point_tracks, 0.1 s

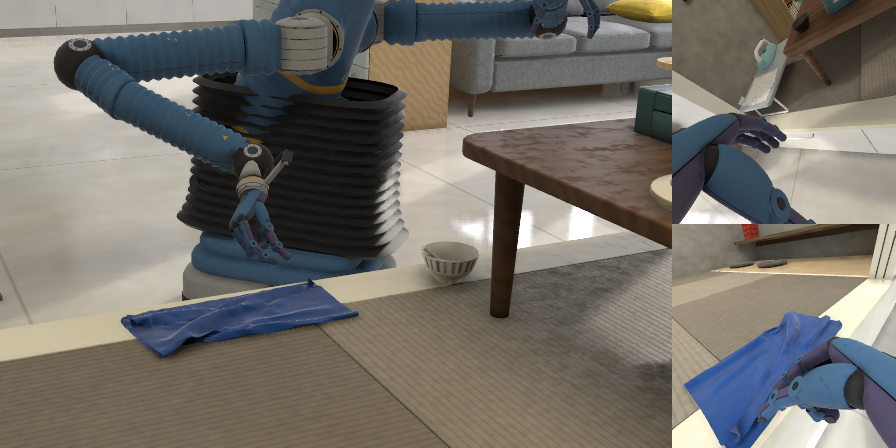R -112 61 1956, 56 79 -23, -67 27 -69, 6, tips 17 26 144, 15 59 142, 7 35 79, -9 31 70. L 543 -466 2426, -3 95 32, -94 -13 31, 116, tips 15 27 139, 23 -111 142, 6 -111 142, -10 -112 137. Camera 749, 2 -95 -32
0: (244.0, 205.8, 1.984)
1: (282.2, 252.6, 1.965)
2: (272.8, 256.5, 1.947)
3: (0.017, 0.026, 0.144)
4: (0.015, 0.059, 0.142)
5: (0.007, 0.035, 0.079)
6: (-0.009, 0.031, 0.070)
10: (565.2, -21.2, 2.388)
11: (531.9, 27.8, 2.447)
12: (589.1, 31.7, 2.405)
13: (0.015, 0.027, 0.139)
14: (0.023, -0.111, 0.142)
15: (0.006, -0.111, 0.142)
16: (-0.010, -0.112, 0.137)

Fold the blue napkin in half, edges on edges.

0: (243.8, 205.2, 1.983)
1: (281.8, 252.1, 1.965)
2: (272.6, 256.0, 1.947)
3: (0.015, 0.023, 0.143)
5: (0.006, 0.034, 0.082)
6: (-0.009, 0.032, 0.071)
10: (565.1, -21.3, 2.388)
11: (531.9, 27.7, 2.447)
12: (589.0, 31.6, 2.405)
